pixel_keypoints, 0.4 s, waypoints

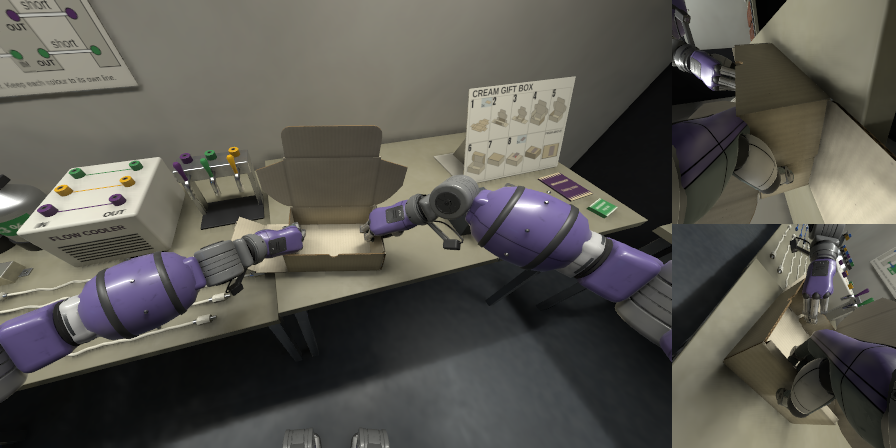R 117 32 588, 4 33 94, -100 3 3, 9, tips 14 45 121, 22 69 124, 5 68 123, -10 43 56. L -121 23 610, -5 -31 95, -100 4 -4, 0, tips 13 -39 124, 24 -50 124, 7 -50 125, -10 -43 56. Base. Head 0 50. Camera 521, 0 -65 -76

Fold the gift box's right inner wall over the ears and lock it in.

R540501539546522524539523529t506529482i499486496m501484494r500500500 L449544517450515513461515514t508460477i495515492m497519488r500501501 B500500500 E501500
